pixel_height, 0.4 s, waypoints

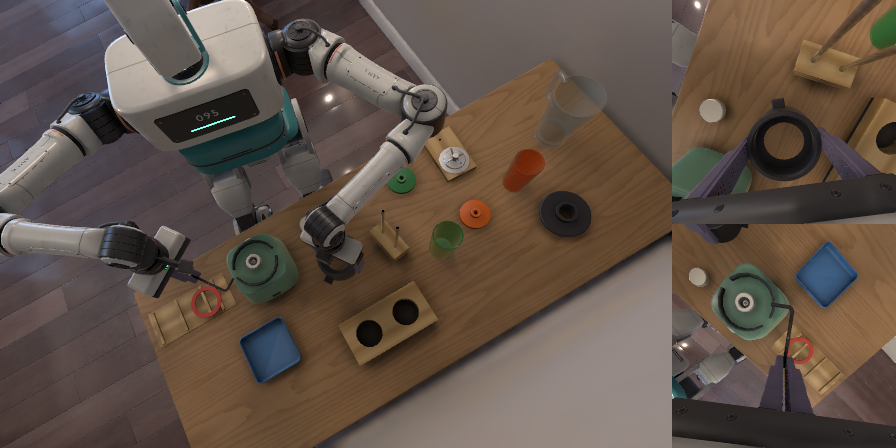R -427 870 172, 0 100 0, -41 0 -91, 4. L -105 985 231, 0 100 0, 89 0 -45, 104. Base. Camera 1067, -11 95 31, 99 11 0

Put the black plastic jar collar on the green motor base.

R186285153500580500496 L335250156500500500490 B500500500
